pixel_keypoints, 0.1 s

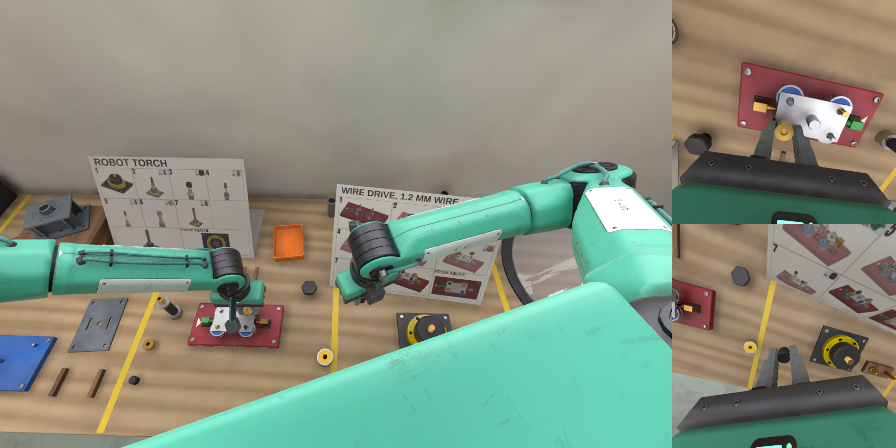R 56 159 670, -2 56 83, 91 -33 25, 17. L -221 216 774, -1 60 80, -100 0 -1, 26. Base. Head -18 53. Camera 814, 0 -60 -80

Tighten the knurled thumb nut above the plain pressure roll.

R530572500520610503529604497 L400597499408627499416627499 B500500500 E500500
